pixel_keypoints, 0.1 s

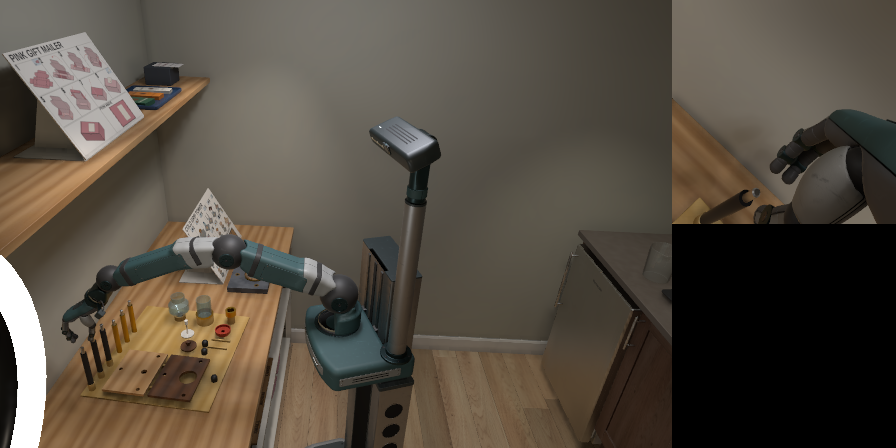R -767 342 1498, -4 88 47, -100 -3 -4, 32, tips 15 23 124, 24 70 125, 6 70 125. Base. Camera 1252, 4 -88 -47

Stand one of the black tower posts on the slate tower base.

R238624500256672500235672499t500499500i500500500m500500500
